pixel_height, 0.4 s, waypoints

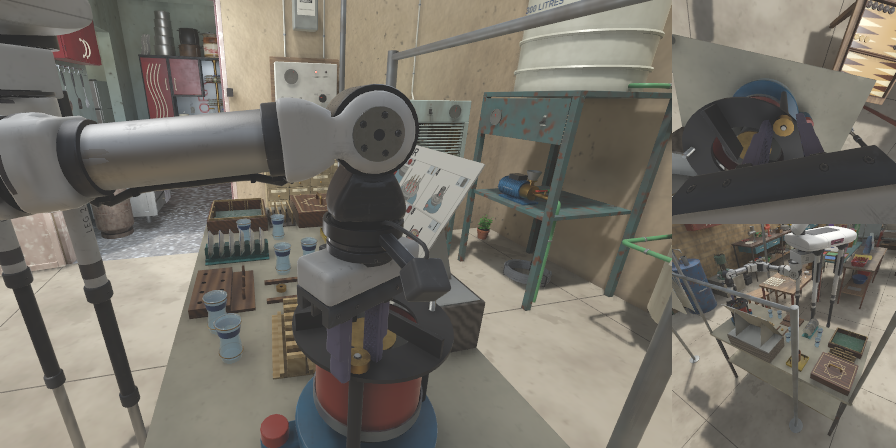R 26 246 274, 0 100 0, -77 0 -63, 34. Base. Camera 471, 1 35 94, 100 -2 0

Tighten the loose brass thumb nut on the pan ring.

R356356224500450500467 B500500500
